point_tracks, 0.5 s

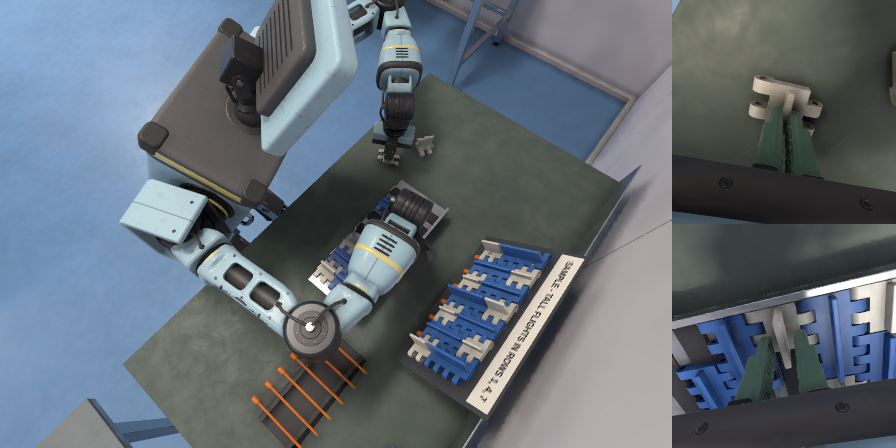R 152 60 942, 0 43 90, -66 68 -32, 20. L 162 -210 1133, 0 43 90, 98 18 -9, 5. Base. Camera 962, -1 -43 -90
0: (402.8, 226.9, 0.834)
1: (399.6, 241.2, 0.949)
2: (390.1, 252.1, 0.936)
10: (393.4, 128.4, 1.024)
11: (392.1, 155.0, 1.131)
12: (384.0, 153.6, 1.134)
base: (0.000, 0.000, 0.000)

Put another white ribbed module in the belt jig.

0: (406.3, 232.8, 0.773)
1: (403.3, 247.0, 0.888)
2: (391.5, 259.5, 0.875)
10: (404.3, 123.0, 0.975)
11: (400.9, 151.5, 1.082)
12: (394.2, 149.9, 1.084)
